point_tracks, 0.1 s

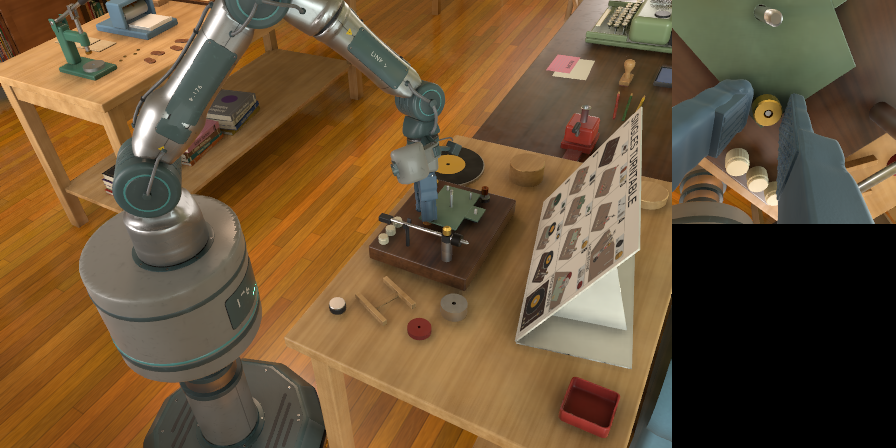R 197 -21 1262, 14 89 43, 12 42 -90, 24. Base. Camera 876, -10 -77 -63
0: (423.4, 160.2, 1.210)
1: (424.8, 209.0, 1.282)
2: (430.2, 217.4, 1.242)
base: (0.000, 0.000, 0.000)

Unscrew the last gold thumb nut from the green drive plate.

0: (427.4, 161.0, 1.209)
1: (427.2, 209.4, 1.283)
2: (422.0, 218.9, 1.242)
base: (0.000, 0.000, 0.001)
